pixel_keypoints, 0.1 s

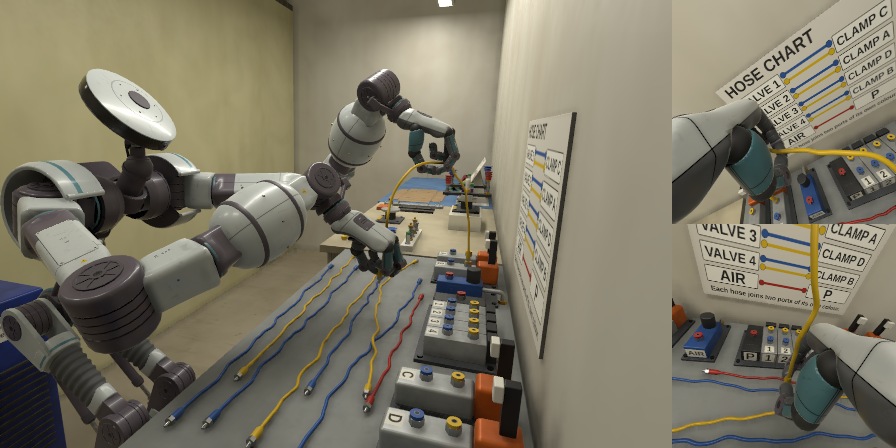R 104 117 945, 19 87 47, 80 14 -58, 0, tips 23 43 133, 27 70 135, 9 55 79. L 244 -119 999, 16 97 17, -95 11 31, 0, tips 23 -50 134, 28 -64 136, 9 -56 79. Base. Camera 433, 1 -97 -22

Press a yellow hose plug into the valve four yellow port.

R550515453556583455564585452t502510495i502489494m500499501 L604350479605428479618425476t501493496i501507496m500500500 B500500500
